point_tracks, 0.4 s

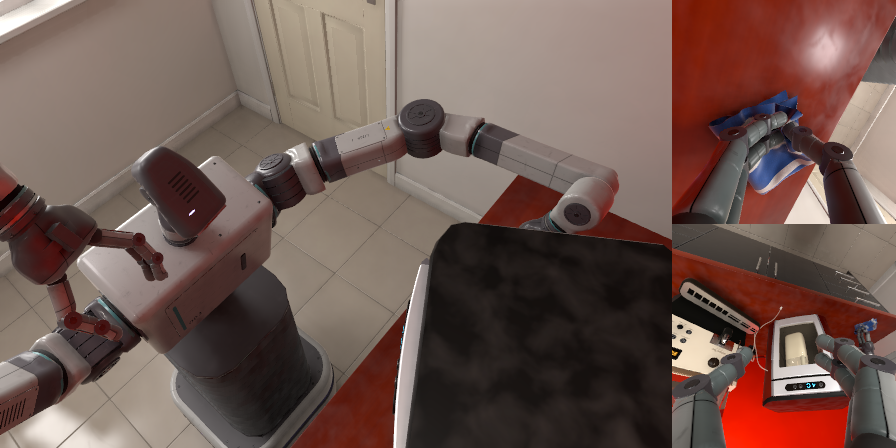R -253 94 603, 55 65 53, 36 -76 55, 69, tips 0 -44 146, 12 43 146, -12 43 147. L 386 80 1072, -27 49 83, -90 -43 -4, 0, tips 0 7 147, 12 -5 148, -12 -6 148. Camera 1868, -9 -62 -78
0: (47.7, 237.6, 0.539)
1: (109.0, 330.1, 0.578)
2: (151.3, 269.5, 0.627)
3: (0.000, -0.044, 0.146)
4: (0.012, 0.043, 0.146)
5: (-0.012, 0.043, 0.147)
10: (544.2, 233.5, 0.972)
11: (506.2, 257.3, 1.071)
12: (514.2, 261.2, 1.072)
13: (0.000, 0.007, 0.147)
14: (0.012, -0.005, 0.148)
15: (-0.012, -0.006, 0.148)

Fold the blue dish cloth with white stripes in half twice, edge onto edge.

0: (47.6, 237.8, 0.539)
1: (109.0, 330.4, 0.578)
2: (151.4, 269.6, 0.627)
13: (0.000, -0.023, 0.128)
14: (0.012, 0.018, 0.135)
15: (-0.012, 0.016, 0.135)
